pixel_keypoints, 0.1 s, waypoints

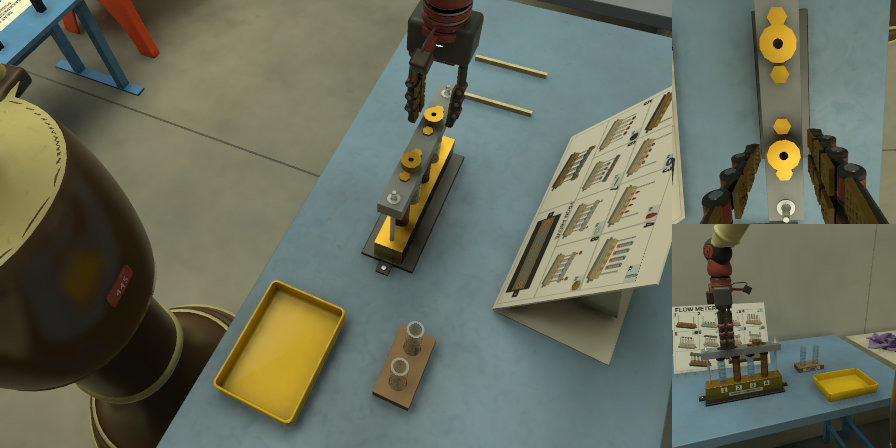R 159 -185 846, 7 52 85, -90 -34 28, 46. Camera 1668, -7 -51 -86

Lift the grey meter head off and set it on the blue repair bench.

R602243497615340497576323497
